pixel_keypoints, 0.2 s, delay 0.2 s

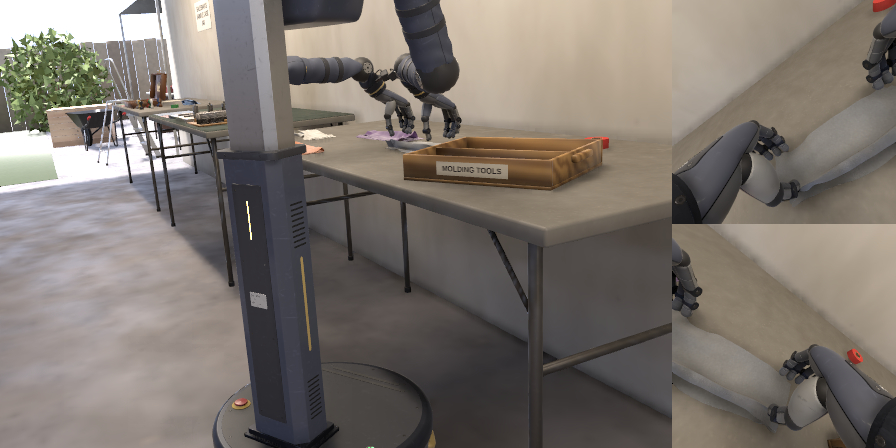R 287 -253 1822, 6 95 31, 89 -19 42, 45, tips 15 17 125, 21 77 125, 4 78 125, -13 78 122, -27 80 110. L 198 -287 1989, 11 97 20, -89 19 -42, 45, tips 15 -18 124, 21 -77 125, 4 -78 125, -13 -78 122, -27 -80 109. Base. Camera 1086, -8 -97 -25

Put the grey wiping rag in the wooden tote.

R600318507594384507609379506t500500500i500500500m500499500r500499500l500499500 L560316504557376505571373503i500500500m500501500r500501500l500501500 B500500500
